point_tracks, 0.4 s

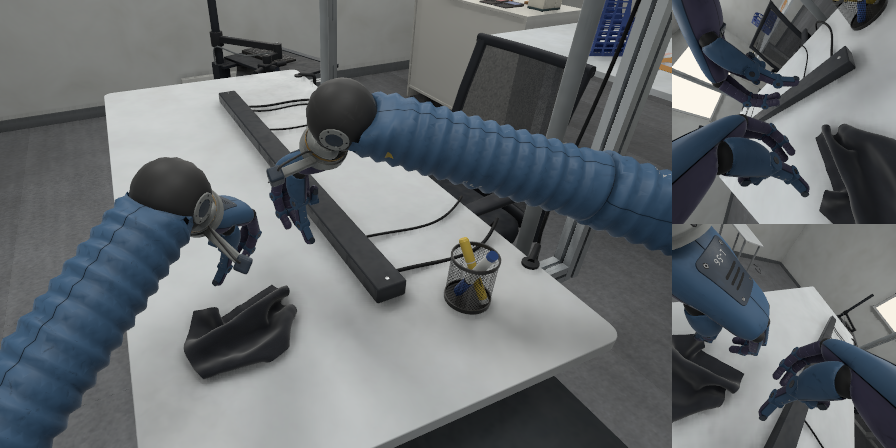R -57 5 745, 2 84 55, -57 -44 69, 38, tips 15 15 144, 24 68 142, 6 68 142, -8 31 70. L -168 65 729, -19 69 69, -42 58 -70, 39, tips 15 -14 144, 24 -68 142, 6 -68 142, -9 -31 70. Camera 589, 0 -82 -57
0: (293.8, 157.7, 0.679)
1: (308.7, 234.3, 0.725)
2: (290.0, 218.2, 0.765)
3: (0.015, 0.015, 0.144)
4: (0.024, 0.068, 0.142)
5: (0.006, 0.068, 0.142)
6: (-0.008, 0.031, 0.070)
10: (230.8, 210.0, 0.646)
11: (216.6, 277.1, 0.708)
12: (238.5, 253.0, 0.750)
13: (0.015, -0.014, 0.144)
14: (0.024, -0.068, 0.142)
15: (0.006, -0.068, 0.142)
16: (-0.009, -0.031, 0.070)

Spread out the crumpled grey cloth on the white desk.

0: (261.7, 195.6, 0.733)
1: (279.4, 264.1, 0.780)
2: (260.7, 248.6, 0.818)
3: (0.015, 0.014, 0.144)
4: (0.024, 0.067, 0.142)
10: (186.1, 225.2, 0.676)
11: (184.0, 297.1, 0.725)
12: (203.8, 273.5, 0.770)
13: (0.015, -0.015, 0.144)
16: (-0.009, -0.031, 0.071)
